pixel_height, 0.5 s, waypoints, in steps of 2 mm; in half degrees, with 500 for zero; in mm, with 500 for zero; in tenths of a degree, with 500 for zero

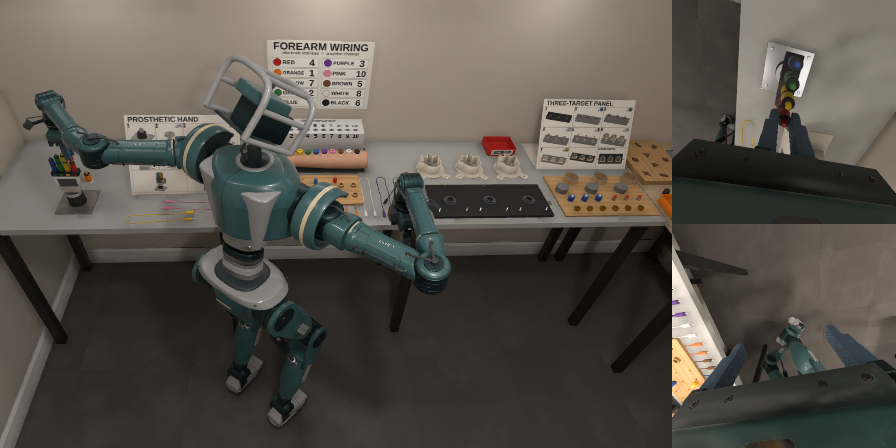R 266 1098 1065, 0 100 0, 15 0 -99, 110. L -857 1094 1379, -1 100 0, -8 0 100, 16. Base. Camera 2120, 4 71 71, 100 -6 0

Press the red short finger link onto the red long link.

R398234511 L069155509500500500484 B500500500
